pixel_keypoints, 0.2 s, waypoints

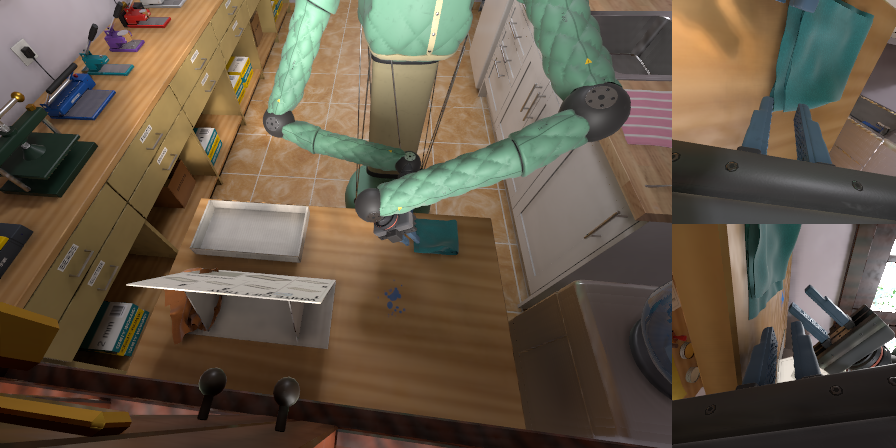R 230 -23 989, -10 90 -43, 22 -40 -89, 16. L 225 48 922, 64 46 62, 76 -26 -59, 23. Base. Camera 868, -5 -53 -85

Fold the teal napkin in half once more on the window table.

R569430504566480509572471500 L555490468581517475564523479 B500500500
